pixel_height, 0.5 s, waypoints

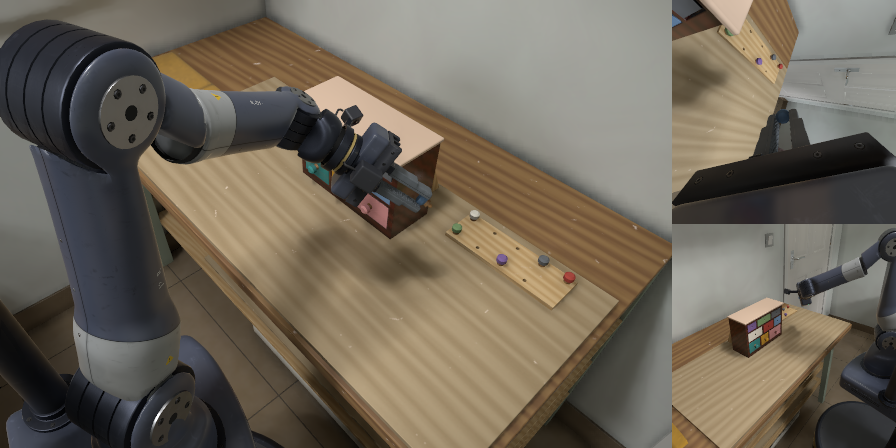R 127 524 562, 84 52 -14, 54 -83 16, 18. Base. Camera 747, 1 72 69, 100 -1 0

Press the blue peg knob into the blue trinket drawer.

R373196206430424473483 B500499500
